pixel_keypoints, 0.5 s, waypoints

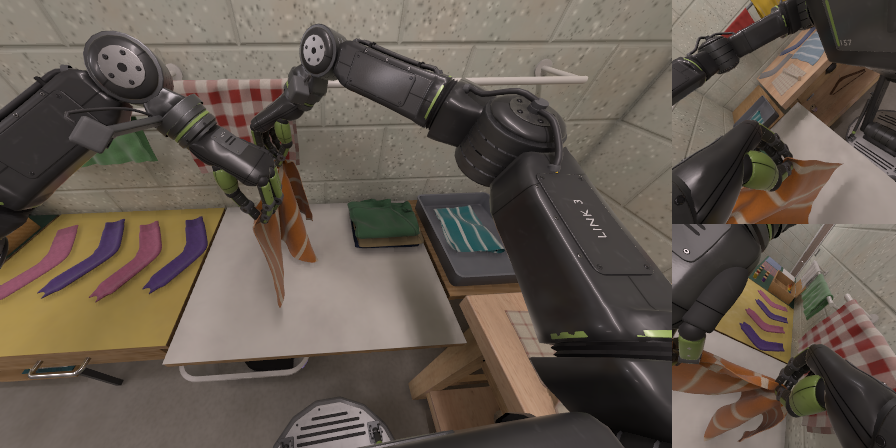R -131 -137 497, -4 70 71, -99 -14 7, 0, tips 17 44 122, 21 57 125, 4 54 124, -13 52 121, -28 54 110. L -132 -18 384, -1 70 72, -99 -9 8, 0, tips 17 -45 122, 21 -59 125, 4 -54 125, -13 -51 121, -27 -54 109. Base. Head -8 45. Camera 587, 0 -70 -71

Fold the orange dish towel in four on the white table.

R392327513409413513401410515t500510496i499491497m501499499r500501500l501501500 L344394527372488519382491517t501490495i499511496m501504498r500500500l499499500 B500500500 E499500
